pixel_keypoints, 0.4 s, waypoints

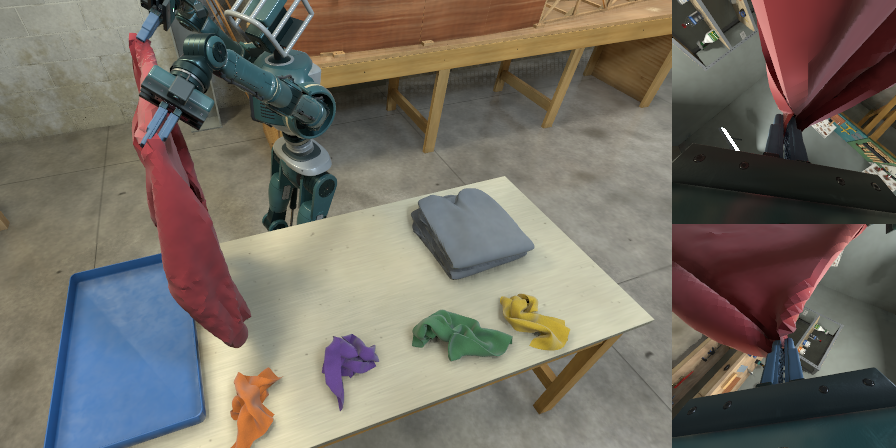R -466 -449 976, -37 90 -24, 37 -10 -93, 4. L -308 -134 674, -32 88 -35, 80 45 39, 4. Base. Camera 1938, 0 -71 -70

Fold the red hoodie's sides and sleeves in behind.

R332188525311247524310243531 L349327530325413535315405538 B500500500
